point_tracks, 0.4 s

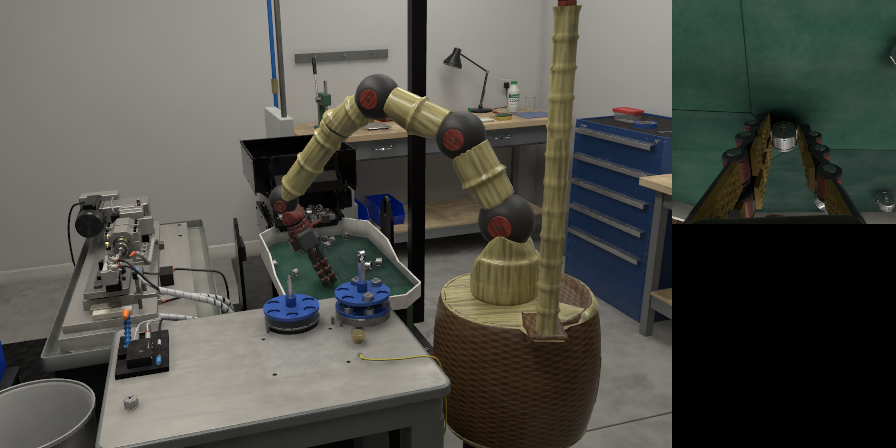R -29 156 1854, 42 81 41, -34 -28 90, 26. Base. Camera 690, -4 -95 -31
0: (307.6, 243.2, 1.805)
1: (327.7, 278.0, 1.833)
2: (322.7, 272.5, 1.875)
base: (0.000, 0.000, 0.000)

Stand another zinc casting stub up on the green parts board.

0: (317.1, 237.2, 1.810)
1: (326.9, 274.7, 1.843)
2: (324.7, 272.4, 1.861)
